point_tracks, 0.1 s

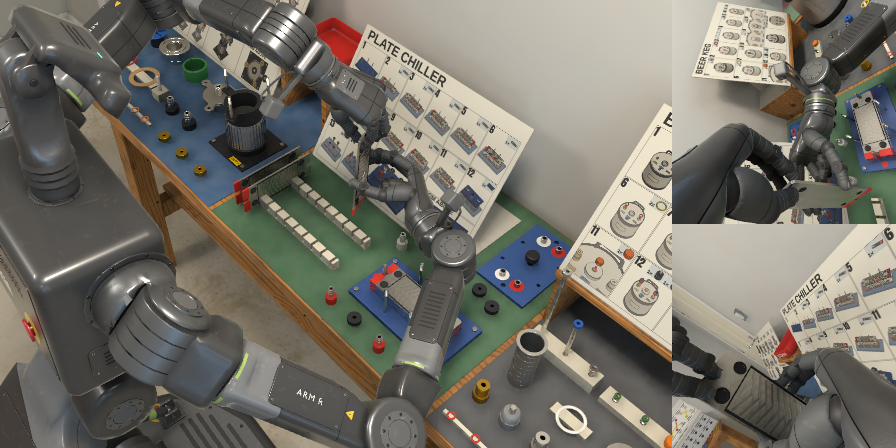R 49 -90 1258, -91 -33 24, 41 -66 63, 55, tips 16 11 124, 24 81 125, 6 81 125, -10 42 56, -22 42 51. L 42 -137 1183, 12 42 90, -92 -29 26, 0, tips 15 -39 124, 24 -54 126, 6 -54 126, -10 -43 56, -22 -42 51. Base. Camera 1103, 0 -67 -75
0: (431.2, 192.5, 1.229)
1: (355.6, 183.6, 1.234)
2: (372.5, 156.3, 1.281)
3: (0.016, 0.011, 0.124)
4: (0.024, 0.081, 0.125)
5: (0.006, 0.081, 0.125)
6: (-0.010, 0.042, 0.056)
7: (-0.022, 0.042, 0.051)
10: (354.1, 93.2, 1.075)
11: (355.5, 135.0, 1.185)
12: (367.3, 138.4, 1.180)
13: (0.015, -0.039, 0.124)
14: (0.024, -0.054, 0.126)
15: (0.006, -0.054, 0.126)
16: (-0.010, -0.043, 0.056)
17: (-0.022, -0.042, 0.051)
base: (0.000, 0.000, 0.000)

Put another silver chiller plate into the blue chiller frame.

0: (431.1, 192.7, 1.228)
1: (357.2, 180.9, 1.239)
2: (370.9, 159.0, 1.277)
3: (0.015, 0.022, 0.124)
4: (0.024, 0.075, 0.125)
5: (0.006, 0.075, 0.124)
6: (-0.011, 0.042, 0.056)
10: (354.8, 82.9, 1.060)
11: (355.8, 126.1, 1.170)
12: (368.5, 129.7, 1.165)
13: (0.015, -0.038, 0.125)
14: (0.024, -0.055, 0.126)
15: (0.006, -0.056, 0.126)
16: (-0.011, -0.043, 0.055)
